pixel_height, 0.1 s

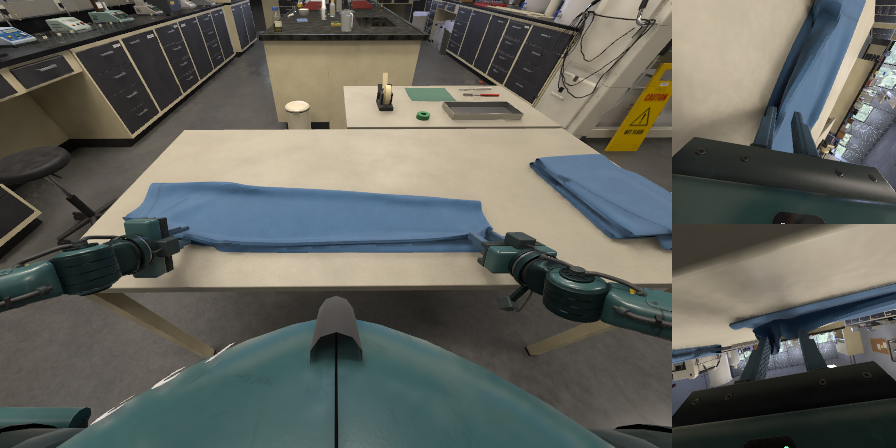R 345 409 327, -1 47 88, -100 0 -1, 40. L -364 415 336, -1 61 79, 0 -79 61, 22. Base. Head 0 48. Camera 450, 0 74 67, 100 0 0

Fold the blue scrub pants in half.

R484238042498500500504 L180237036498500500500 B500500500
